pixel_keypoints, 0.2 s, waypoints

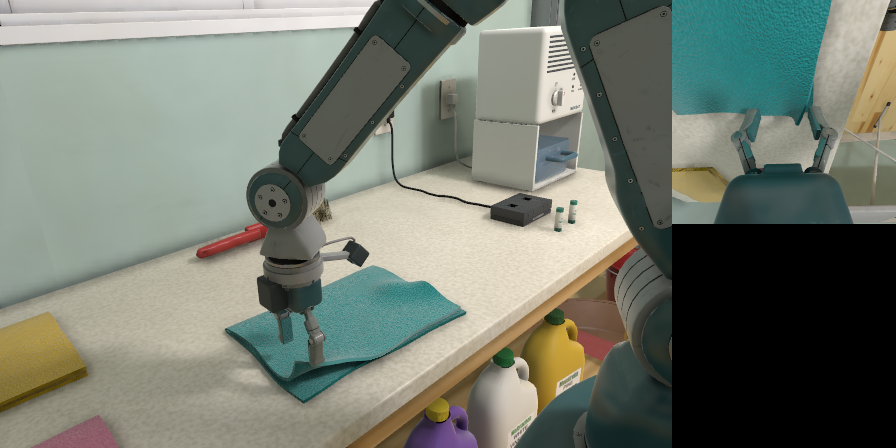R -44 152 624, 5 93 36, 63 25 -74, 53. Base. Camera 405, -5 -93 -35

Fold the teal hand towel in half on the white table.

R456513476448630485483671470 B500500500
